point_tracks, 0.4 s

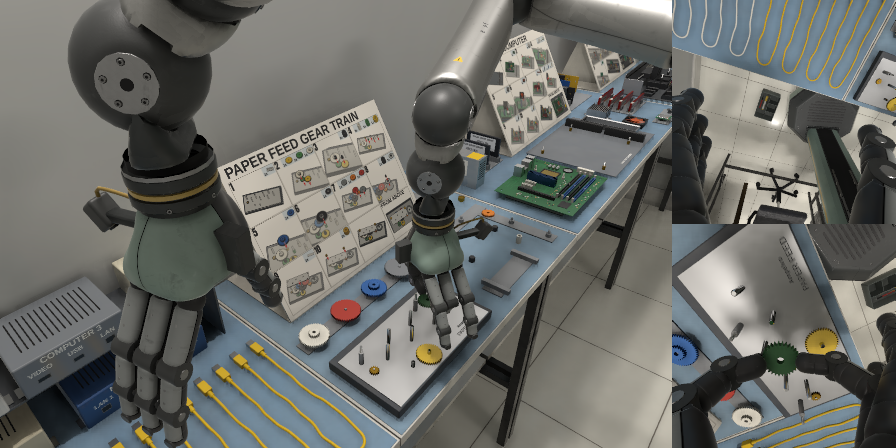R 149 123 775, 7 83 55, 37 49 -79, 22, tips 0 -23 130, 23 82 143, 0 17 130, -23 83 143. L -99 103 409, 5 83 55, 49 -50 71, 126, tips 0 76 145, 23 -74 147, 0 -74 147, -23 -74 147. Base. Camera 1426, -5 -83 -55
0: (431.2, 239.0, 0.709)
1: (421.7, 292.4, 0.791)
2: (435.6, 308.6, 0.758)
3: (0.000, -0.023, 0.130)
4: (0.023, 0.082, 0.143)
5: (0.000, 0.017, 0.130)
6: (-0.023, 0.083, 0.143)
10: (185.9, 227.1, 0.344)
11: (268.7, 293.1, 0.461)
12: (151.3, 412.6, 0.357)
13: (0.000, 0.076, 0.145)
14: (0.023, -0.074, 0.147)
15: (0.000, -0.074, 0.147)
16: (-0.023, -0.074, 0.147)
base: (0.000, 0.000, 0.000)

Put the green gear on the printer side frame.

0: (424.3, 267.0, 0.670)
1: (417.3, 323.3, 0.747)
2: (426.7, 335.3, 0.725)
3: (0.000, -0.019, 0.127)
4: (0.023, 0.083, 0.143)
5: (0.000, 0.012, 0.128)
6: (-0.023, 0.083, 0.142)
10: (185.8, 227.1, 0.343)
11: (268.7, 293.2, 0.461)
12: (151.2, 412.9, 0.357)
